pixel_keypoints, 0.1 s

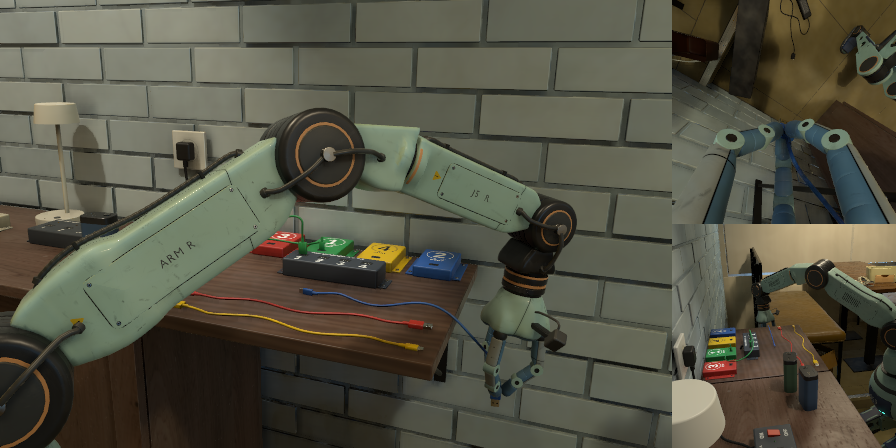R 241 237 855, -15 96 23, -96 -20 20, 5, tips 0 -10 146, 9 5 146, -10 5 146. Base. Camera 1159, 1 -97 -26

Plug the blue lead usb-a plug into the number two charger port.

R691618484684734488669729490t500505497i491496495m508497496
